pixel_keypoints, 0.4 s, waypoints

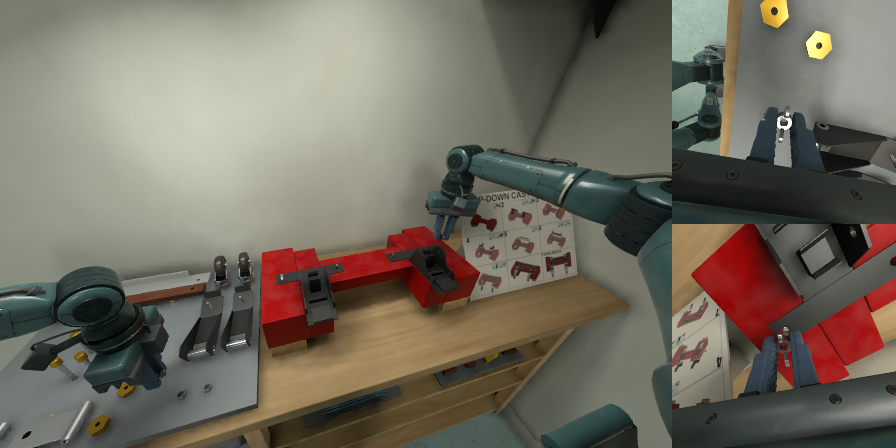R 292 30 621, -1 85 53, -100 -6 8, 15. L -328 275 406, 0 86 51, -26 -49 83, 15. Base. Head -15 31. Camera 525, 0 -86 -52

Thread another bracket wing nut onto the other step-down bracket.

R616455501607515502600514500 L356578623375637587373650622 B500500500
